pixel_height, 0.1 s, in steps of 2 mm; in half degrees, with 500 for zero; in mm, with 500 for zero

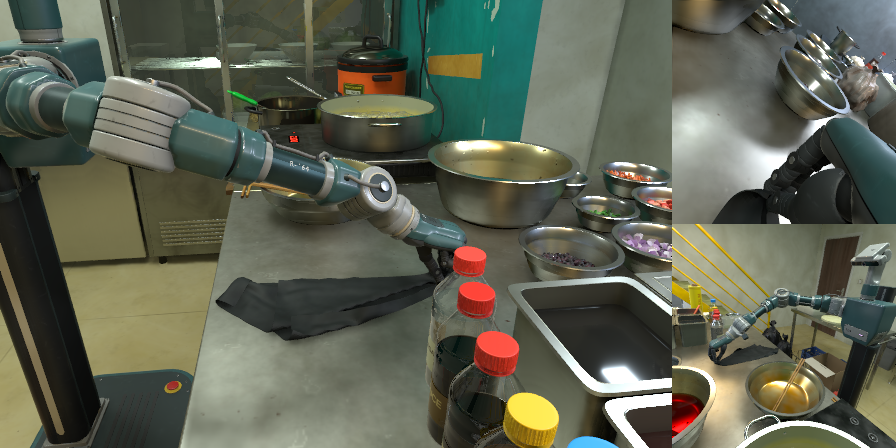R 184 430 707, 22 97 4, 96 -23 16, 0, tips 15 39 125, 24 48 125, 6 48 126, -10 43 56, -22 42 51. Camera 1253, 0 43 91, 100 0 0

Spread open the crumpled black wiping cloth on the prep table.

R461273410500499498500t506543475i493481491m497480487r500500500l500500500
